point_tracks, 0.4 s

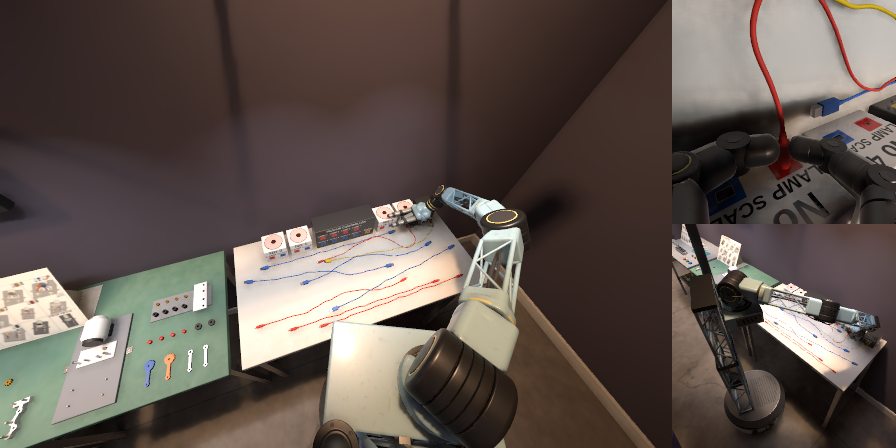R 392 8 1324, -53 55 64, -83 -17 -54, 6, tips 0 -16 157, 30 122 159, 0 14 161, -30 125 157. Base. Head 6 53. Camera 1992, 0 -61 -80
0: (419.9, 212.1, 1.247)
1: (405.3, 224.8, 1.331)
2: (402.3, 224.0, 1.317)
3: (0.000, -0.016, 0.157)
4: (0.030, 0.122, 0.159)
5: (0.000, 0.014, 0.161)
6: (-0.030, 0.125, 0.157)
base: (0.000, 0.000, 0.000)
head: (0.098, 0.920)

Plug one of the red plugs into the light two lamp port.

0: (421.8, 211.9, 1.234)
1: (408.0, 224.7, 1.325)
2: (402.6, 223.5, 1.300)
3: (0.000, -0.026, 0.158)
4: (0.030, 0.124, 0.157)
5: (0.000, 0.025, 0.160)
